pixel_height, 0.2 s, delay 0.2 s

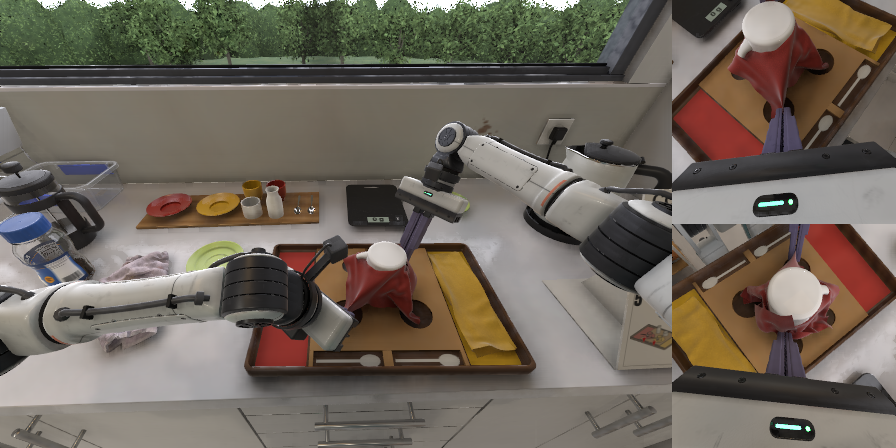R 145 421 402, -32 89 -32, -71 0 70, 2. L 16 436 271, 38 84 40, 73 0 -69, 2. Base. Head -3 39. Camera 473, 0 63 78, 100 0 0

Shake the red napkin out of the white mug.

R402260039502501497498 L340321028497500502498 B500500500
